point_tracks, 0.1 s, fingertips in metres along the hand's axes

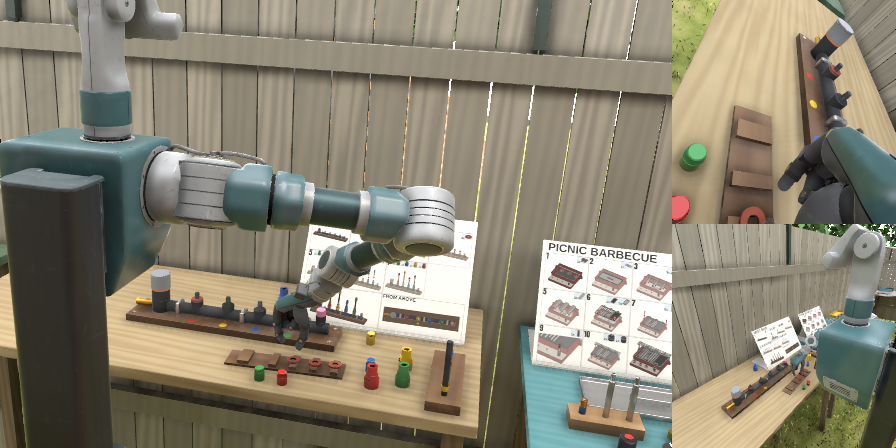R -99 253 1457, -5 95 30, -83 -21 52, 17, tips 16 24 124, 15 70 125, 6 43 74, -10 40 66, -22 39 60. Base. Camera 745, 5 -95 -30
0: (291.4, 288.7, 1.421)
1: (296.4, 342.3, 1.447)
2: (282.8, 337.1, 1.467)
3 thumb: (0.016, 0.024, 0.124)
4 index: (0.015, 0.070, 0.125)
5 middle: (0.006, 0.043, 0.074)
6 ring: (-0.010, 0.040, 0.066)
7 little: (-0.022, 0.039, 0.060)
base: (0.000, 0.000, 0.000)

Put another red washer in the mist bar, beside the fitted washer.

0: (294.2, 295.2, 1.419)
1: (299.1, 348.8, 1.446)
2: (285.6, 343.5, 1.465)
3 thumb: (0.015, 0.024, 0.124)
4 index: (0.015, 0.069, 0.125)
7 little: (-0.021, 0.039, 0.060)
